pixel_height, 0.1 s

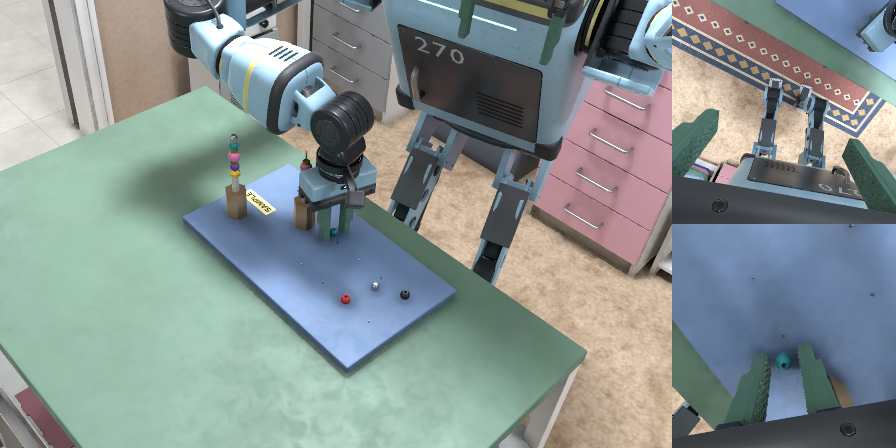R 44 823 894, 0 100 0, -88 0 -48, 26. L 261 500 939, 0 100 0, -86 0 52, 110. Base. Camera 854, 4 67 74, 100 -6 0

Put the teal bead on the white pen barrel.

R333228031500500500474 B500500500
